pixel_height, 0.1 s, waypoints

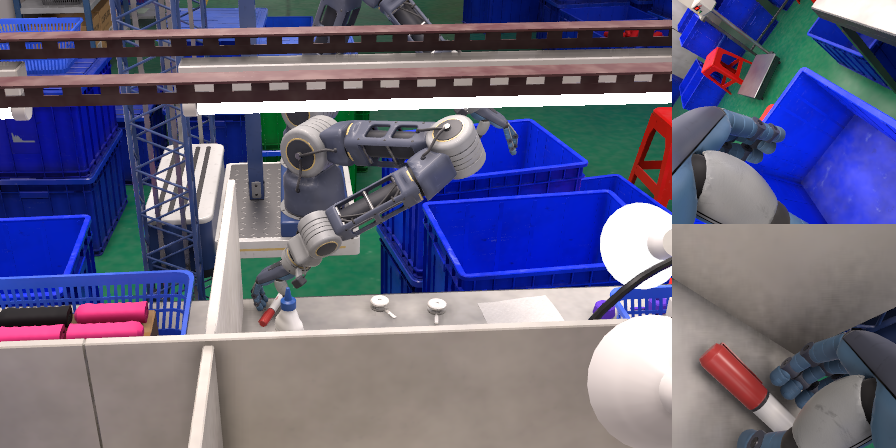R -140 966 1466, 0 100 0, -94 0 35, 38, tips 13 14 105, 18 65 105, 3 65 106, -11 65 102. L 358 739 1778, 0 100 0, -100 0 -6, 81, tips 13 10 103, 18 -89 104, 3 -89 105, -11 -90 102. Camera 980, 0 46 89, 100 1 0

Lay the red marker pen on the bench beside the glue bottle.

R271307014500500500493t500505500i500495500m500494500r500495500 L491150240500500500500
